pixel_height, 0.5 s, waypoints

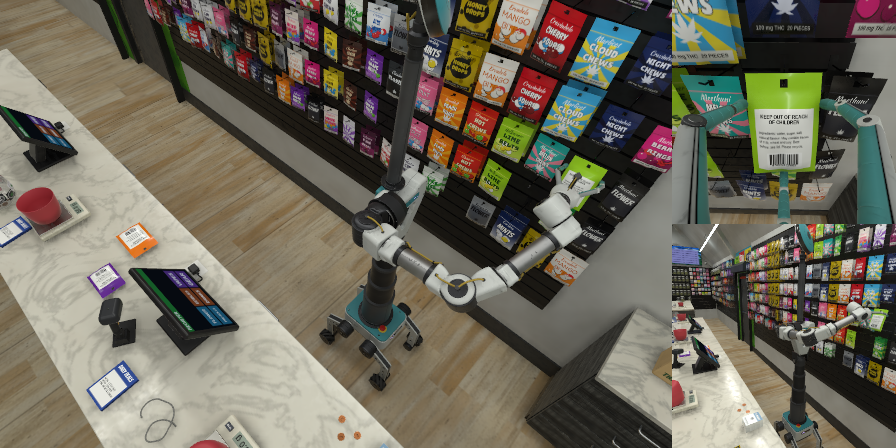R 825 992 974, 66 31 69, 52 47 -71, 139, tips 0 -68 202, 59 34 203, -80 46 201. Base. Camera 1470, 1 78 62, 100 -1 0

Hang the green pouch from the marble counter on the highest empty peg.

R577180469500501501485t500503501i497498500m504498501 B500501500
